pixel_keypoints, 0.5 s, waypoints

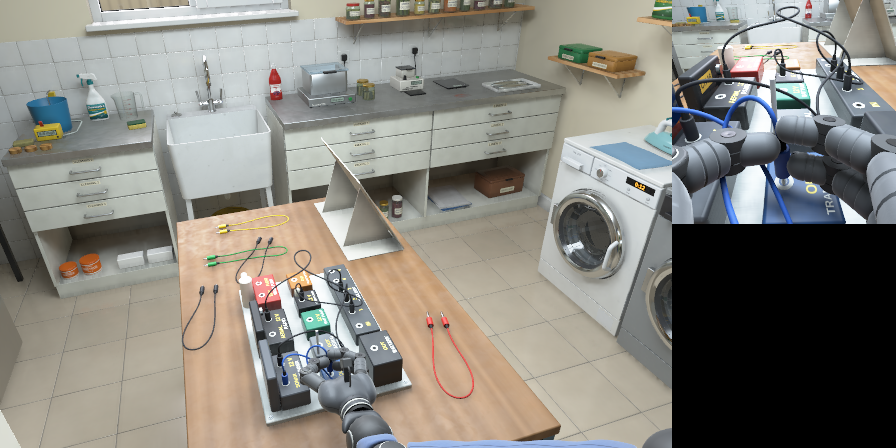R -14 293 1063, -27 -25 93, 96 -8 26, 0, tips 0 -14 159, 15 3 160, -15 13 161. Base. Camera 871, -3 -87 -50

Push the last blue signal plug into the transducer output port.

R509753507490708508496705506t500514492i500489494m500486492 B500500500
